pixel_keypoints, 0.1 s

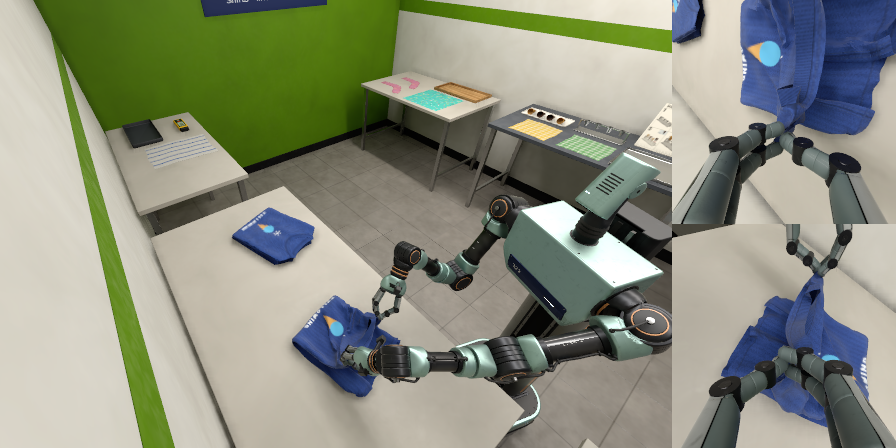R 156 317 1064, -38 92 7, -93 -37 -4, 0, tips 0 -4 143, 12 2 144, -12 8 147. L 42 424 945, -44 37 82, 69 73 4, 0, tips 0 4 141, 12 -8 145, -12 -7 145. Base. Camera 1895, 0 -75 -67

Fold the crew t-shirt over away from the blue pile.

R557587500546636500541633500t500508496i500496498m500490496 L533702500515706500510699500t500480488i500519491m500518491 B500499500
